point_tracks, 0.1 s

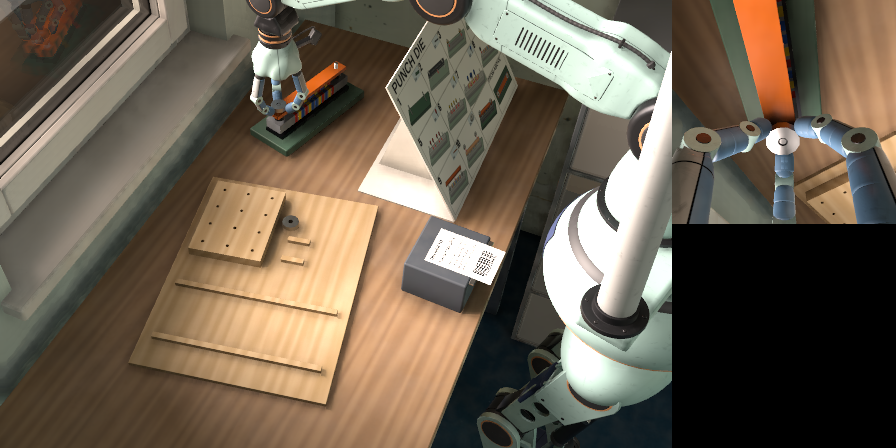R -109 -230 1604, -1 66 75, 17 74 -65, 26, tips 0 -21 146, 19 8 147, -18 11 146. Base. Camera 1149, 1 -66 -75
0: (275.2, 52.1, 1.514)
1: (276.5, 95.3, 1.619)
2: (279.5, 110.8, 1.589)
3: (0.000, -0.021, 0.146)
4: (0.019, 0.008, 0.147)
5: (-0.018, 0.011, 0.146)
base: (0.000, 0.000, 0.000)

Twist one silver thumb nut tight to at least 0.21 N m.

0: (274.6, 52.1, 1.514)
1: (279.5, 98.8, 1.612)
2: (275.1, 107.3, 1.596)
3: (0.000, -0.007, 0.140)
4: (0.002, 0.001, 0.137)
5: (-0.001, 0.000, 0.137)
